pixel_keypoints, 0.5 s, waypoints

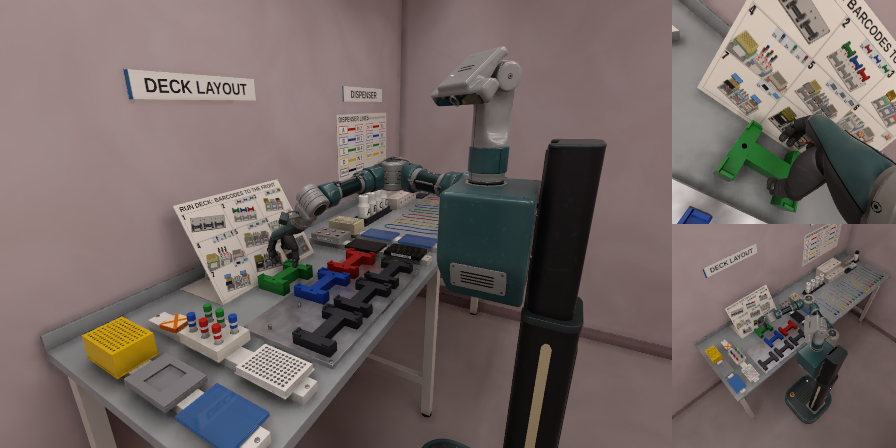R -154 112 1049, 3 95 30, -84 -14 52, 57, tips 15 10 124, 24 83 125, 6 83 125, -10 40 66, -21 39 60. Base. Camera 489, -4 -95 -30

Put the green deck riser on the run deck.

R446516511457575515442569506t500511500i499489500m500490500r500500500l501500500 B500500500
